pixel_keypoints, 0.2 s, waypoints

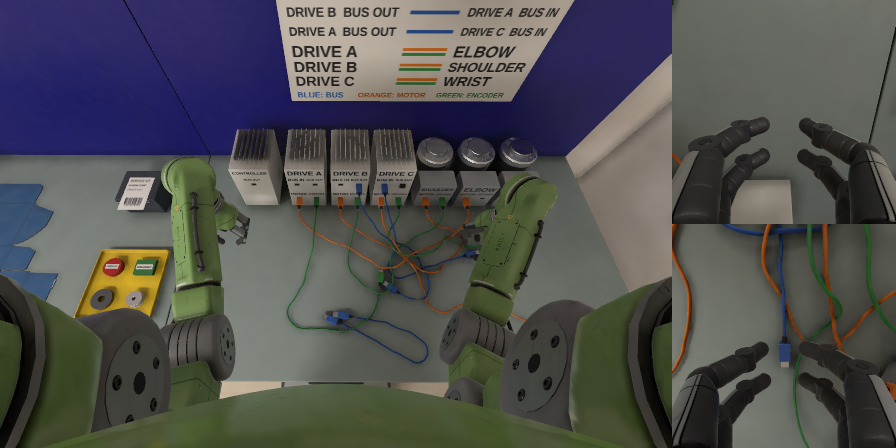R 381 63 798, 2 46 89, -26 -85 45, 29, tips 19 -22 147, 18 22 147, -18 22 147, -18 -22 146. L -278 28 777, 0 45 89, -100 -4 2, 28, tips 19 22 147, 18 -22 146, -18 -23 147, -18 23 147. Base. Head 0 62. Camera 1645, 0 -47 -88

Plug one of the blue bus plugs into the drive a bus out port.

R648515534633554530626530529i500500500m500500500r500500500 L379481500384514500405515500i500499500m500500500r500500500 B500500500
